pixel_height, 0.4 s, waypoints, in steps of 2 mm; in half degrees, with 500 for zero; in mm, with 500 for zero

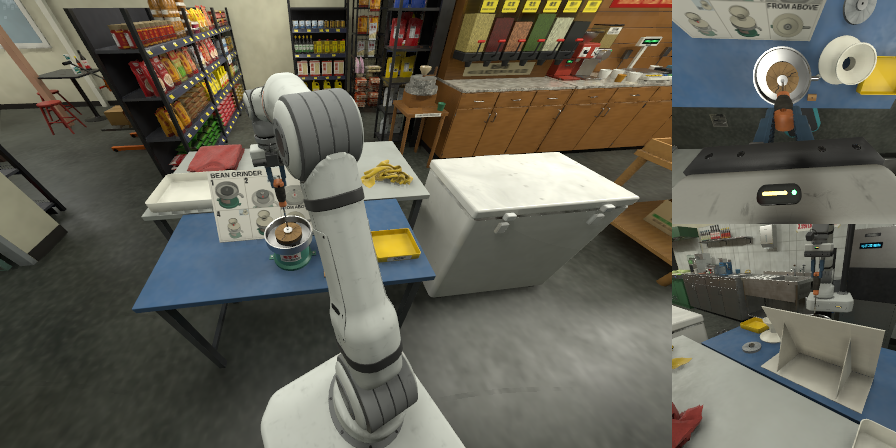R -180 401 615, 3 100 -2, 97 -2 23, 24. Camera 1558, 0 68 73, 100 0 0

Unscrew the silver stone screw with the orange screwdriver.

R277182579500557500490
